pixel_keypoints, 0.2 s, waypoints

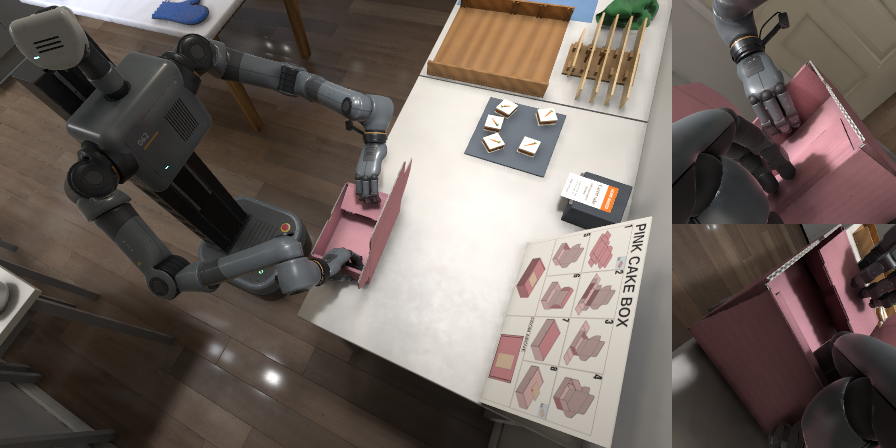R 35 138 990, 50 56 66, 38 -83 41, 3, tips 14 41 122, 25 62 123, 6 61 123, -14 60 121. L 98 -91 1035, 24 70 67, 38 -70 60, 42, tips 17 -17 124, 26 -76 125, 6 -76 125, -15 -76 121. Base. Camera 1768, -17 -43 -89

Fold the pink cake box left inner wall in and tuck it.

R489541500511578502512571498t506531483i498481491m500494498r500496499 L525404501538443501532463509t500500500i500501500m500500500r500500500 B500500500
